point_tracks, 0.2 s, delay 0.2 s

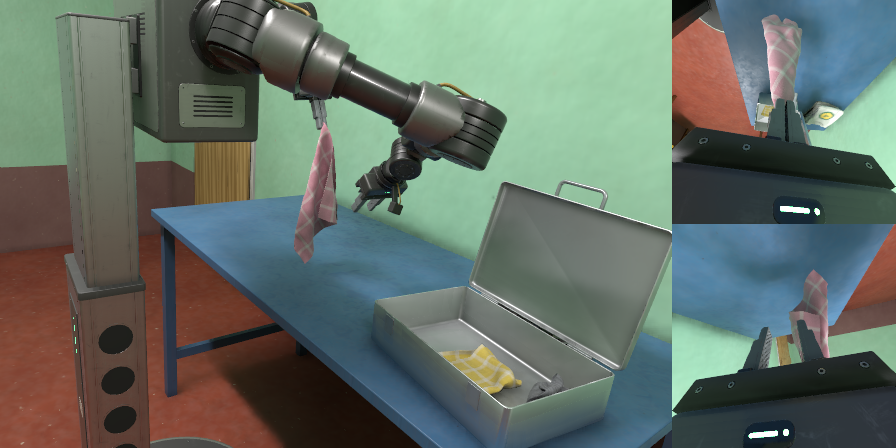R 69 -45 1274, -41 47 78, -86 10 -50, 36. L -38 -260 1330, 18 98 -3, 86 -15 48, 2. Base. Camera 541, 8 -95 -29
0: (385.9, 179.2, 1.181)
1: (371.9, 204.2, 1.289)
2: (353.3, 206.0, 1.260)
10: (312.2, 78.7, 1.333)
11: (324.2, 123.2, 1.336)
12: (317.0, 123.7, 1.325)
base: (0.000, 0.000, 0.000)

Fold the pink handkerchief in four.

0: (385.9, 179.1, 1.181)
1: (371.9, 204.2, 1.289)
2: (353.3, 205.9, 1.261)
10: (307.0, 80.4, 1.327)
11: (321.2, 124.8, 1.333)
12: (315.1, 125.3, 1.321)
